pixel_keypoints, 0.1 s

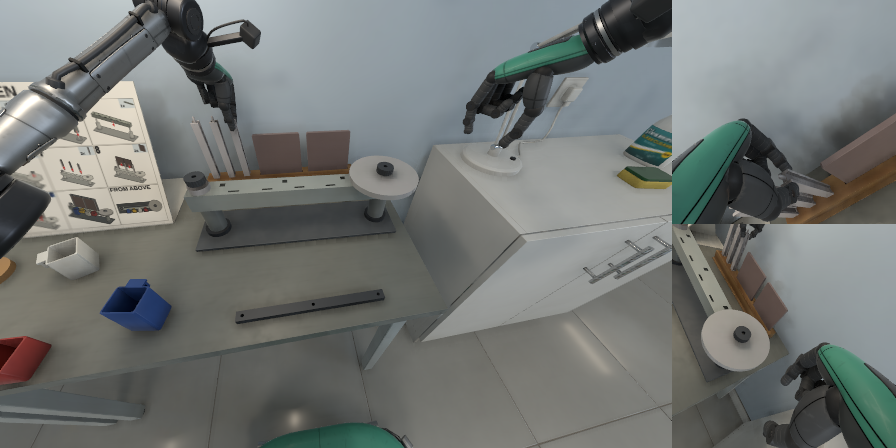R 258 -156 382, -4 68 73, -66 -57 49, 29, tips 15 16 124, 15 77 126, 6 44 74, -10 40 66, -22 39 60. L -242 -239 524, -4 69 72, 17 72 -67, 4, tips 15 -32 124, 16 -57 125, 7 -44 67, -10 -40 59, -21 -40 54. Base. Head -8 30. Camera 414, 4 -68 -73

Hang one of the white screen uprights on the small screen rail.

R698229499663369503637356496t500500500i500500500m500500500r500500500l500500499 L377248491395345497396341488t502482494i503517493m500500497r500499498l500500499 B500500500
